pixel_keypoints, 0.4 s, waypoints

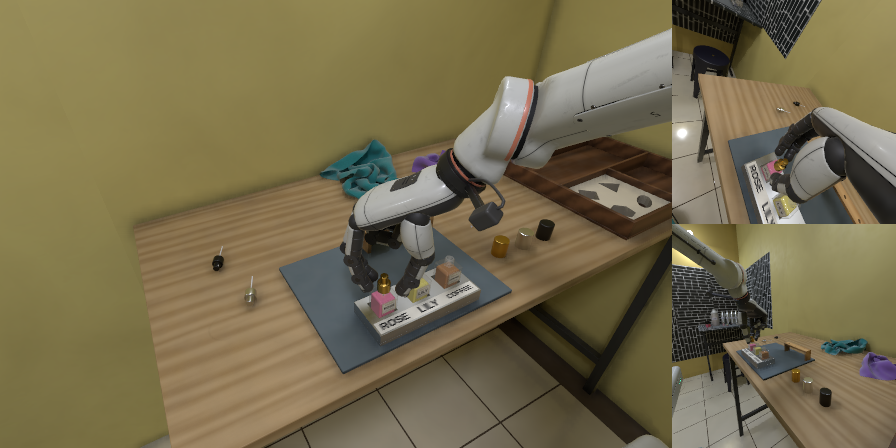R 75 86 600, 3 82 57, -92 -21 34, 31, tips 21 40 177, 33 92 178, 9 92 178, -14 57 94, -30 56 85. Camera 513, -3 -82 -58

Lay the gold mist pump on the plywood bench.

R552485499562597484535568514t500500500i500501500m500500500r500500500l501500499
